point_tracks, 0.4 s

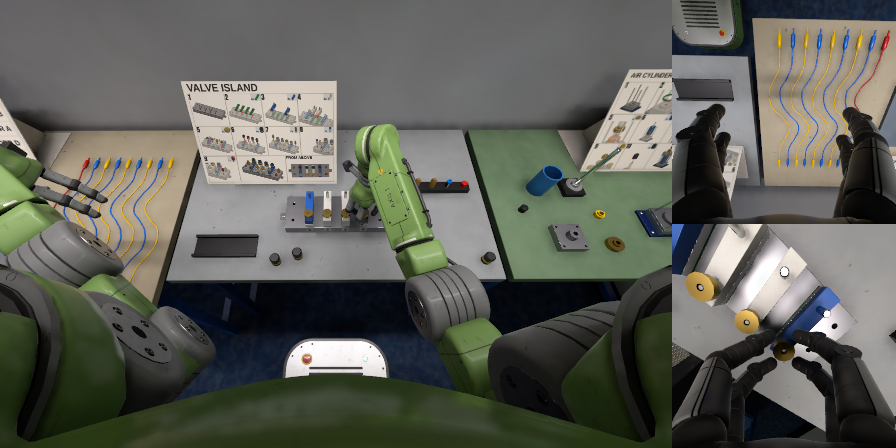R 80 -34 766, -1 47 88, 74 -59 32, 18, tips 19 -17 146, 18 17 146, -18 17 147, -18 -17 147. L -574 -38 580, 0 47 88, -100 0 0, 126, tips 18 74 147, 18 -74 147, -18 -74 147, -18 74 147. Base. Head 0 62. Camera 747, 0 -47 -88
0: (368.9, 185.1, 0.660)
1: (359.0, 214.8, 0.760)
2: (368.6, 206.8, 0.773)
3: (0.019, -0.017, 0.146)
4: (0.018, 0.017, 0.146)
5: (-0.018, 0.017, 0.147)
6: (-0.018, -0.017, 0.147)
10: (-1.3, 167.7, 0.474)
11: (25.1, 204.6, 0.580)
12: (95.1, 204.8, 0.580)
13: (0.018, 0.074, 0.147)
14: (0.018, -0.074, 0.147)
15: (-0.018, -0.074, 0.147)
16: (-0.018, 0.074, 0.147)
base: (0.000, 0.000, 0.000)
head: (0.001, 1.082)

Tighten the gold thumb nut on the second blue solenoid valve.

0: (368.7, 185.3, 0.661)
1: (360.2, 213.9, 0.763)
2: (367.3, 208.0, 0.772)
3: (0.019, -0.012, 0.146)
4: (0.018, 0.012, 0.146)
5: (-0.018, 0.012, 0.147)
6: (-0.018, -0.012, 0.147)
10: (-1.4, 167.7, 0.474)
11: (25.0, 204.7, 0.579)
12: (95.1, 204.8, 0.580)
head: (0.000, 1.081)
